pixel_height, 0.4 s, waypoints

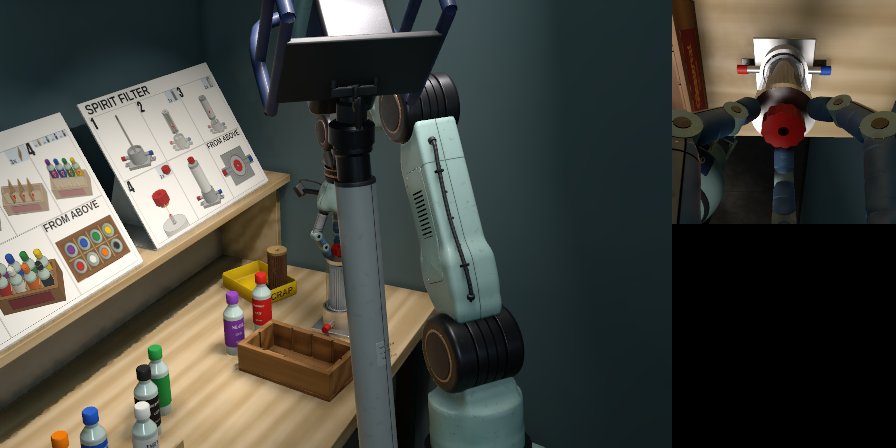R 4 691 1538, 0 100 -1, 81 0 58, 44, tips 0 -30 146, 26 15 147, -26 15 146. Base. Camera 871, 0 38 92, 100 1 0

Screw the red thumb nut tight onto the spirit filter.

R339247180500401501500t500500499i500500500m501500500 B500500500
